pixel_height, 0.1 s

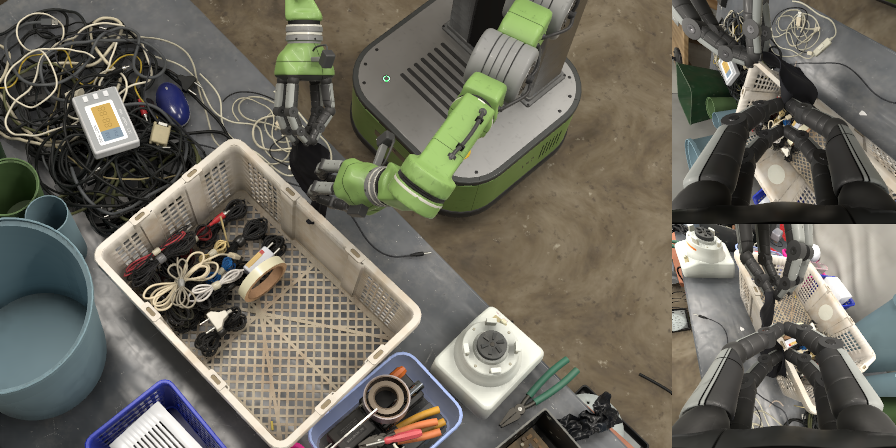R -34 1552 853, 1 52 -85, -87 -42 -26, 0, tips 18 -5 147, 18 5 148, -18 7 149, -18 -7 149. L -1 1553 760, -55 76 36, 76 63 -18, 0, tips 18 8 148, 18 -7 148, -18 -5 149, -18 5 149. Camera 1795, 1 91 41, 100 -1 0

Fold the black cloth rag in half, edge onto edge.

R302134250t500516491i500474486m500473486r500527485 L323185250500500500501t500488495i500515493m500516492r500484492
